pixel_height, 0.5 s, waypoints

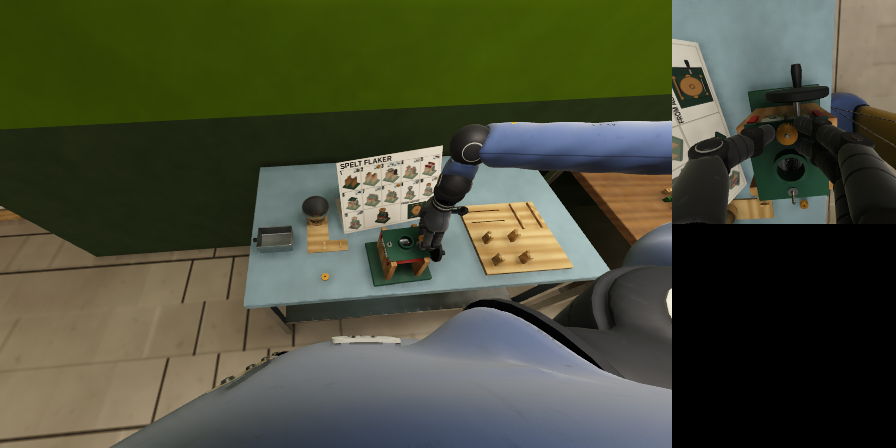R 290 723 416, 1 100 0, -4 0 -100, 24, tips 0 -23 176, 15 21 178, -15 25 178. Base. Camera 890, 0 84 54, 100 0 0

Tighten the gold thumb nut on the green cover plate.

R422235168500441500501t500500500i500500499m500499500 B500500500
